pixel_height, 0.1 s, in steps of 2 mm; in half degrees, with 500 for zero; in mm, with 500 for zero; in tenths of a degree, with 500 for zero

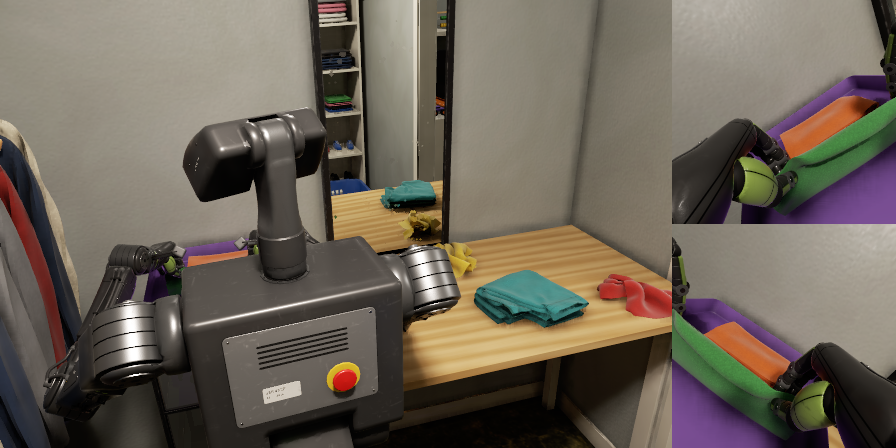R -253 618 1208, -31 90 30, -35 -40 85, 1, tips 16 39 124, 22 55 126, 3 56 125, -13 50 121, -28 52 109. L -443 616 1166, 14 90 41, 6 40 -91, 0, tips 18 -42 123, 19 -57 126, 4 -54 126, -13 -48 122, -27 -50 109. Base. Camera 1580, -2 40 92, 100 6 0

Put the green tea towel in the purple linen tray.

R255266476498500499499t500516494i498491496m500496498r500500500l500501500 L179278476498500499500t501470484i500523490m500509495r500501500l500499500 B500500500
